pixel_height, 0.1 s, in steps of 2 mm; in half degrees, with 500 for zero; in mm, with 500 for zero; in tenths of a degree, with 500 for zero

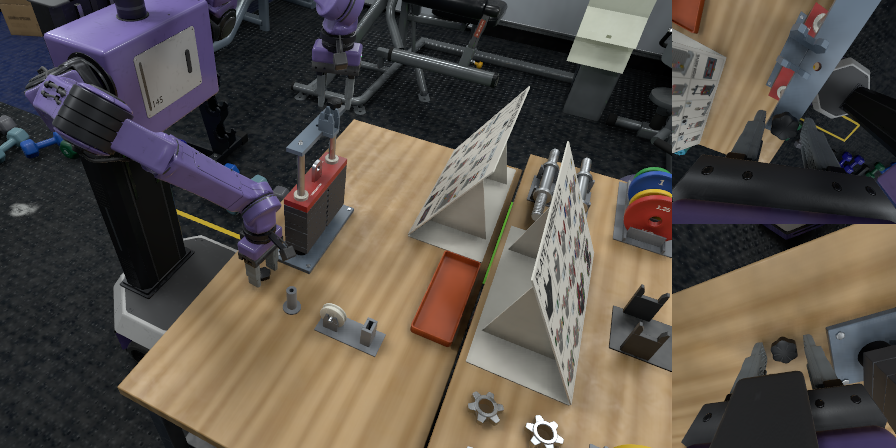R -126 873 743, 0 100 0, 55 0 84, 50. L 23 550 957, 0 100 0, -99 0 14, 46. Base. Camera 1631, 3 69 72, 100 -5 0

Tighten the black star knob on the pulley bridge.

R262271379 L334099540500500500500 B500500500
